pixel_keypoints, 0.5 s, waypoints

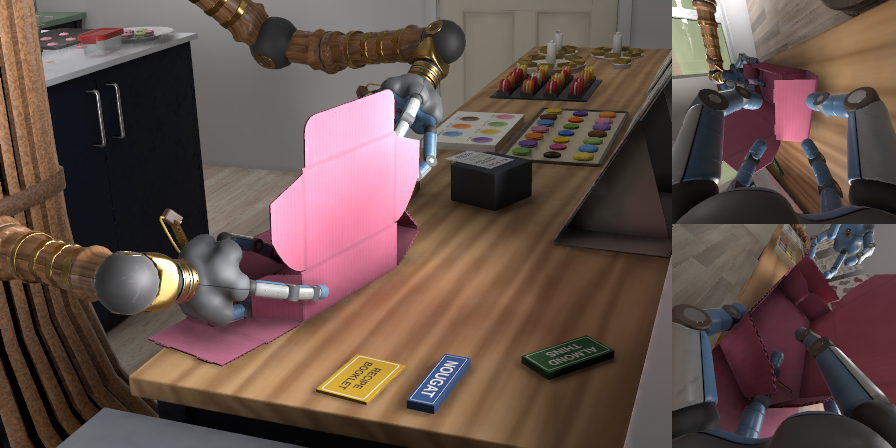R -103 82 1461, 58 2 81, 80 16 -58, 157, tips 0 -80 179, 32 5 189, -2 97 179, -20 6 186. L 70 -108 1665, -45 80 -38, -28 28 92, 90, tips 0 55 178, 55 0 179, 0 -55 179, -54 0 179. Base. Camera 1411, -5 -94 -34

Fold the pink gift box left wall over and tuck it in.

R377590500392568497473600503t500514499i500500500m502489502r488498503 L578373521534459512559419514t500500500i500500500m500500500r500500500 B500500500
